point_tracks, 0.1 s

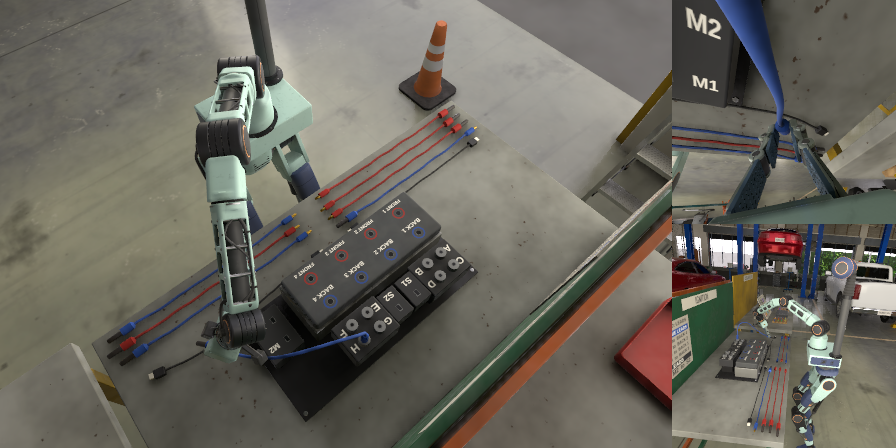R -296 290 1071, -44 34 83, -26 84 -48, 20. Base. Camera 1161, -1 -50 -87
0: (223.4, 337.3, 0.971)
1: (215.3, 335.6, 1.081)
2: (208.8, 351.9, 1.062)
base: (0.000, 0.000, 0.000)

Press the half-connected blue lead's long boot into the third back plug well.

0: (218.0, 328.9, 0.940)
1: (213.1, 330.5, 1.050)
2: (207.7, 342.9, 1.035)
